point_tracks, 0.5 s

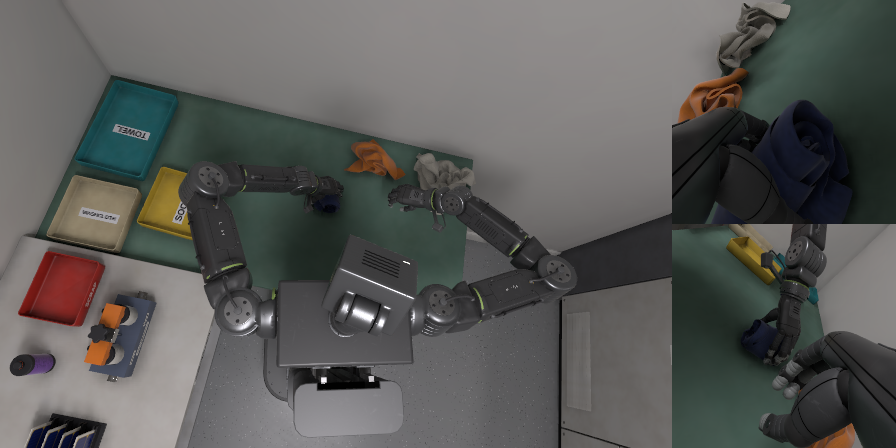R 189 -54 1180, -27 23 94, -89 -43 -15, 22, tips 13 22 105, 18 57 105, 4 57 105, -10 57 102, -23 59 92. L -32 -87 1287, -11 30 95, -94 28 -19, 81, tips 13 11 103, 18 -89 104, 3 -89 105, -10 -90 102, -24 -88 86. Base. Camera 1213, 11 -30 -95
0: (414.2, 193.7, 1.067)
1: (402.1, 208.3, 1.183)
2: (390.2, 202.3, 1.176)
3: (0.013, 0.022, 0.105)
4: (0.018, 0.057, 0.105)
5: (0.004, 0.057, 0.105)
6: (-0.010, 0.057, 0.102)
7: (-0.023, 0.059, 0.092)
10: (328.8, 182.9, 1.173)
11: (311.3, 201.0, 1.277)
12: (339.6, 193.2, 1.297)
13: (0.013, 0.011, 0.103)
14: (0.018, -0.089, 0.104)
15: (0.003, -0.089, 0.105)
16: (-0.010, -0.090, 0.102)
17: (-0.024, -0.088, 0.086)
base: (0.000, 0.000, 0.000)

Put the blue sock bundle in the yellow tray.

0: (414.1, 193.8, 1.067)
1: (402.1, 208.4, 1.183)
2: (390.1, 202.4, 1.176)
3: (0.013, 0.022, 0.104)
10: (327.9, 183.5, 1.178)
11: (310.6, 201.5, 1.282)
12: (338.8, 193.6, 1.301)
13: (0.013, 0.011, 0.104)
14: (0.018, -0.088, 0.104)
17: (-0.023, -0.088, 0.086)
